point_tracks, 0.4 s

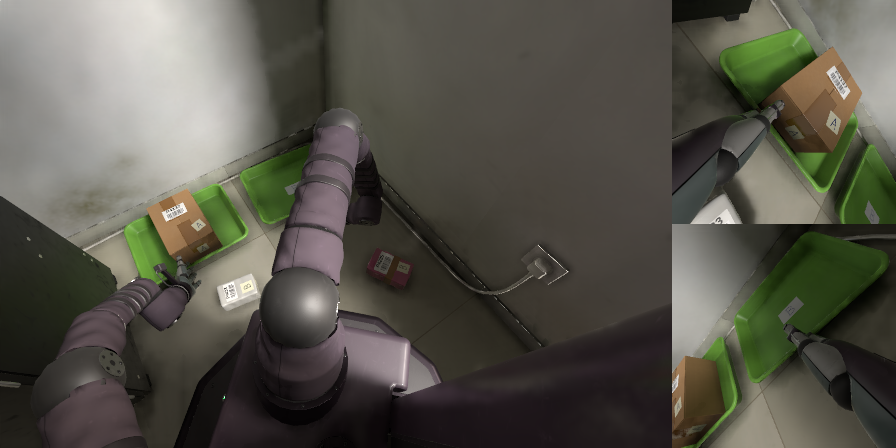R -117 -5 1076, -91 39 12, -5 -40 92, 32, tips 61 119 83, 27 159 110, 4 172 115, -18 161 111, -41 136 96. L -388 108 1000, 52 -49 70, 73 -18 -66, 32, tips 61 -118 83, 27 -159 110, 3 -171 116, -18 -161 111, -41 -134 99. Camera 1032, 0 -52 -86
0: (332.7, 207.4, 1.062)
1: (299.7, 224.6, 1.052)
2: (300.5, 218.6, 1.100)
3: (0.061, 0.119, 0.083)
4: (0.027, 0.159, 0.110)
5: (0.004, 0.172, 0.115)
6: (-0.018, 0.161, 0.111)
7: (-0.041, 0.136, 0.096)
10: (177.5, 281.4, 0.916)
11: (214.6, 256.7, 0.983)
12: (206.9, 258.5, 1.017)
13: (0.061, -0.118, 0.083)
14: (0.027, -0.159, 0.110)
15: (0.003, -0.171, 0.116)
16: (-0.018, -0.161, 0.111)
17: (-0.041, -0.134, 0.099)

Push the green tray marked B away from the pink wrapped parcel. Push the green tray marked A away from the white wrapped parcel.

0: (331.9, 204.1, 1.069)
1: (299.1, 221.2, 1.060)
2: (300.0, 215.3, 1.107)
3: (0.061, 0.119, 0.082)
5: (0.005, 0.171, 0.116)
6: (-0.018, 0.161, 0.112)
10: (177.1, 283.3, 0.912)
11: (214.4, 258.5, 0.979)
12: (206.5, 260.0, 1.013)
13: (0.061, -0.118, 0.084)
15: (0.009, -0.170, 0.117)
16: (-0.018, -0.161, 0.112)
17: (-0.041, -0.137, 0.094)
